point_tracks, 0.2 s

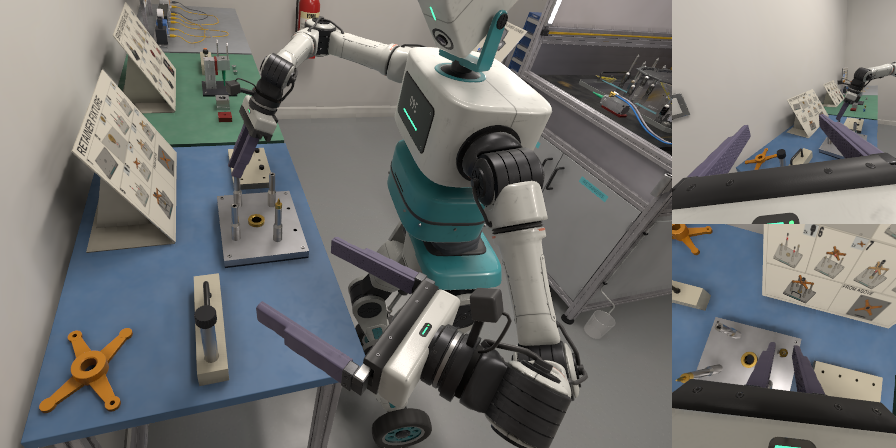R -250 -140 1008, -47 76 45, -38 -63 68, 32. L -34 66 486, -81 -39 43, 58 -49 65, 128. Base. Camera 709, 11 -76 -64
0: (252.9, 125.0, 0.954)
1: (237.1, 172.5, 0.990)
2: (232.7, 161.4, 1.025)
10: (393.9, 327.9, 0.435)
11: (341.4, 245.6, 0.535)
12: (264.0, 317.4, 0.438)
base: (0.000, 0.000, 0.000)

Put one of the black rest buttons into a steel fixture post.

0: (252.8, 121.3, 0.948)
1: (236.7, 169.2, 0.985)
2: (232.5, 158.1, 1.020)
10: (394.1, 327.7, 0.435)
11: (341.4, 245.5, 0.535)
12: (264.2, 317.4, 0.438)
